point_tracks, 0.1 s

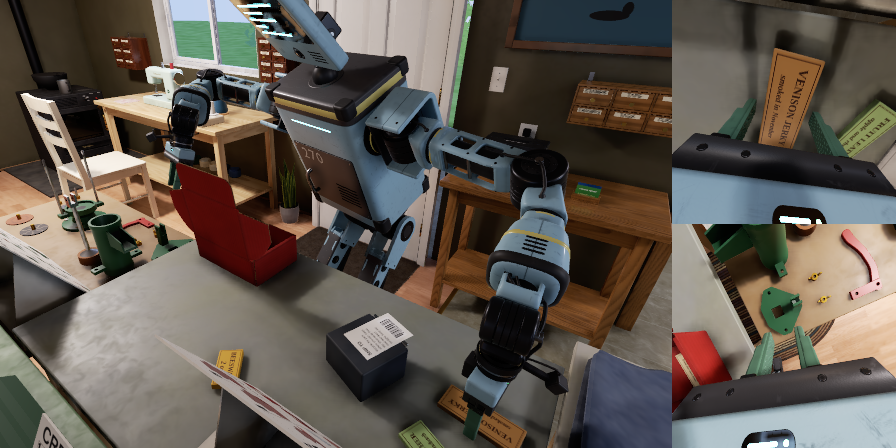R -511 -127 1206, -27 93 25, -67 -37 64, 30. L 253 332 667, -2 88 48, -67 35 -66, 74. Base. Camera 1424, 2 -88 -48
0: (179.6, 145.5, 1.176)
1: (176.5, 185.1, 1.190)
2: (170.3, 180.4, 1.222)
10: (494.9, 365.1, 0.609)
11: (468.1, 432.0, 0.636)
12: (490.6, 395.2, 0.698)
base: (0.000, 0.000, 0.000)

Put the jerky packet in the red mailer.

0: (179.7, 145.5, 1.176)
1: (176.5, 185.1, 1.190)
2: (170.3, 180.4, 1.222)
10: (495.0, 365.0, 0.609)
11: (468.8, 430.9, 0.638)
12: (490.1, 396.1, 0.696)
